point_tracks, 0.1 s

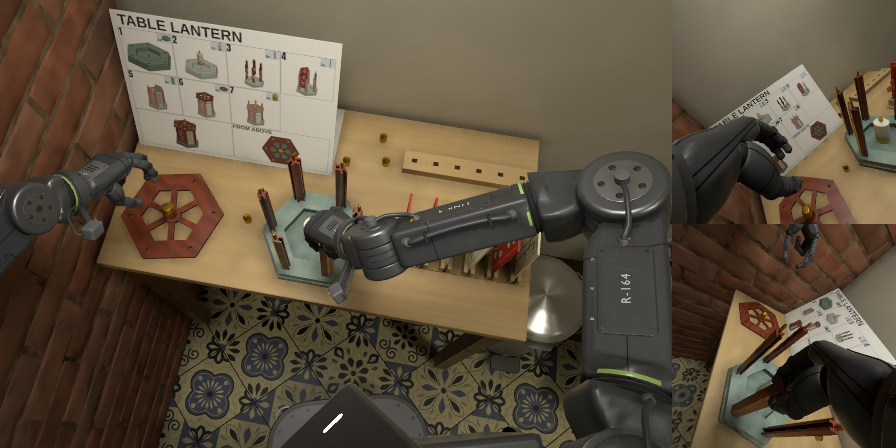R -20 39 917, 0 34 94, -73 -64 23, 11, tips 13 24 105, 21 48 106, 6 47 106, -8 34 53, -18 34 48. L -307 -56 876, 27 28 92, -36 92 -17, 30, tips 12 -18 105, 20 -60 105, 6 -61 105, -8 -34 55, -18 -33 50. Base. Camera 1063, 0 -34 -94
0: (321.2, 221.6, 0.804)
1: (330.0, 252.5, 0.914)
2: (316.4, 240.4, 0.921)
3: (0.013, 0.024, 0.105)
4: (0.021, 0.048, 0.106)
5: (0.006, 0.047, 0.106)
6: (-0.008, 0.034, 0.053)
7: (-0.018, 0.034, 0.048)
10: (90.9, 159.0, 0.766)
11: (135.7, 202.2, 0.872)
12: (148.8, 173.9, 0.881)
13: (0.012, -0.018, 0.105)
14: (0.020, -0.060, 0.105)
15: (0.006, -0.061, 0.105)
16: (-0.008, -0.034, 0.055)
17: (-0.018, -0.033, 0.050)
base: (0.000, 0.000, 0.000)

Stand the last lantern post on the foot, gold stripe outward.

0: (321.2, 221.7, 0.805)
1: (330.8, 253.3, 0.913)
2: (315.5, 239.7, 0.921)
3: (0.013, 0.022, 0.105)
4: (0.021, 0.051, 0.106)
5: (0.006, 0.050, 0.106)
6: (-0.008, 0.034, 0.052)
10: (91.0, 158.9, 0.766)
11: (135.7, 202.0, 0.872)
12: (148.7, 174.0, 0.881)
13: (0.012, -0.019, 0.105)
16: (-0.008, -0.033, 0.055)
